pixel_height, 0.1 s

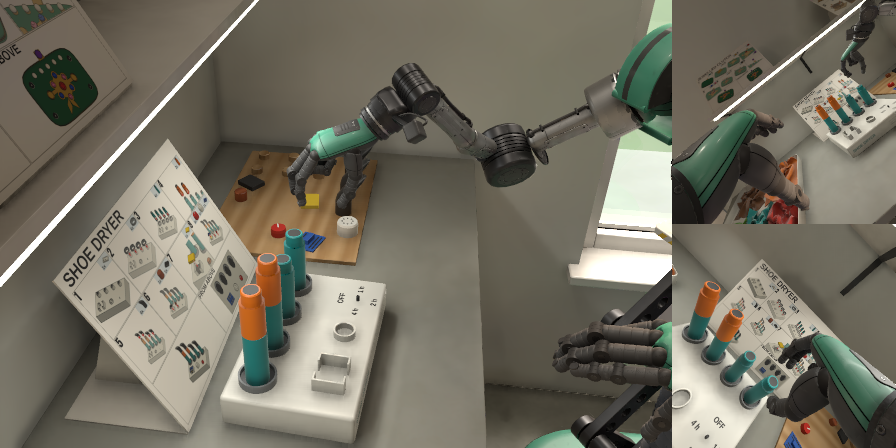R -18 558 944, -21 98 -3, -97 -21 -14, 50, tips 15 14 124, 24 80 126, 7 79 125, -10 40 66, -21 39 60. L 270 495 478, -56 79 26, 71 62 -33, 96, tips 15 12 123, 21 -106 124, 4 -106 125, -13 -107 122, -28 -104 102. Base. Camera 806, 0 54 84, 100 -1 0

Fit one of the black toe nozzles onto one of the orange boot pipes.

R327183246499505506499t500500500i500500500m500500500r500500500l500500500 L610387312500500500500 B500500500
